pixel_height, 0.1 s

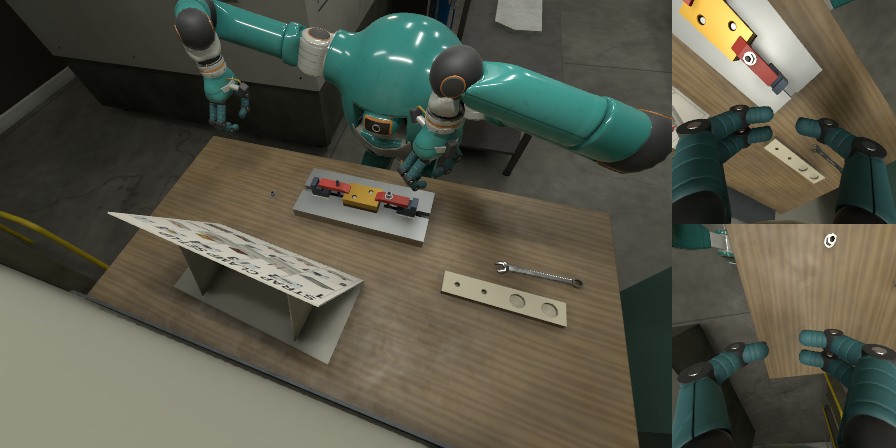R -311 506 659, 0 100 1, -43 1 -90, 29, tips 0 -24 129, 12 22 130, -12 23 131. L 147 498 416, -1 100 0, 92 1 38, 22, tips 0 20 130, 12 -18 130, -12 -19 130. Base. Camera 660, -8 84 54, 100 9 0

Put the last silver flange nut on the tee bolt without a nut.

R242132140499469499501t500500500i500500500m500501500 L450185160500470500501t500500500i500500500m500500500 B500500500
